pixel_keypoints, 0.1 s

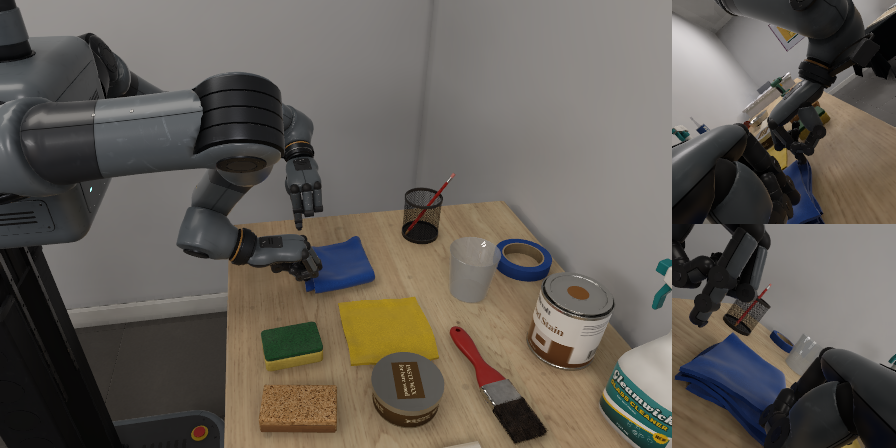R -55 101 946, 41 71 57, 90 -43 -11, 0, tips 35 50 87, 23 43 122, 6 44 75, -13 41 66. L -70 -2 1029, 8 97 22, -23 -19 95, 0, tips 23 -44 81, 23 -47 124, 6 -44 75, -13 -40 67. Camera 642, 0 -83 -55

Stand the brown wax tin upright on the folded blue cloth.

R438496476t491497495i501506502m500500501r500500500 L460398502464481507466485507t500500500i500501500m500500500r500500500
